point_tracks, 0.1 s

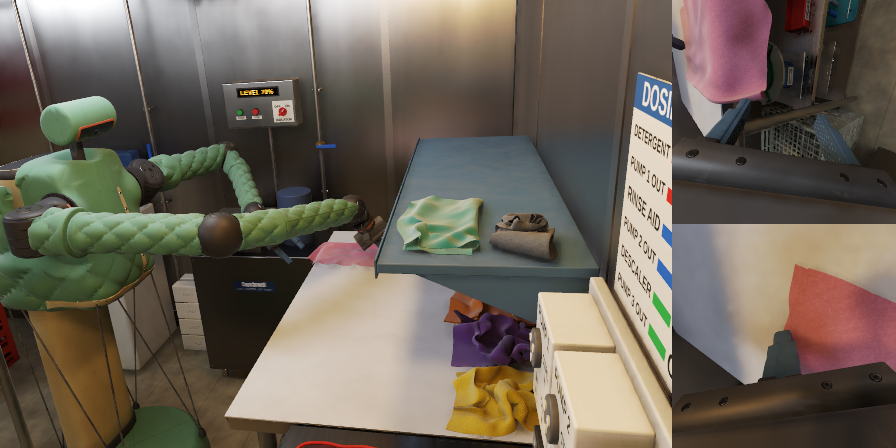R 174 98 1820, 59 71 38, -78 62 5, 0. L -152 107 2010, 72 69 -10, -54 64 55, 80. Base. Camera 1646, -8 -94 -34
0: (366.6, 227.0, 1.775)
1: (389.6, 250.7, 1.820)
2: (384.9, 254.4, 1.821)
10: (270.6, 229.6, 2.023)
11: (287.1, 260.3, 2.038)
12: (300.6, 243.7, 1.983)
base: (0.000, 0.000, 0.000)

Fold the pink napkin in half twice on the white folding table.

0: (369.9, 227.7, 1.772)
1: (392.9, 251.4, 1.817)
2: (388.2, 255.1, 1.818)
10: (270.7, 229.6, 2.023)
11: (287.1, 260.3, 2.038)
12: (300.6, 243.7, 1.983)
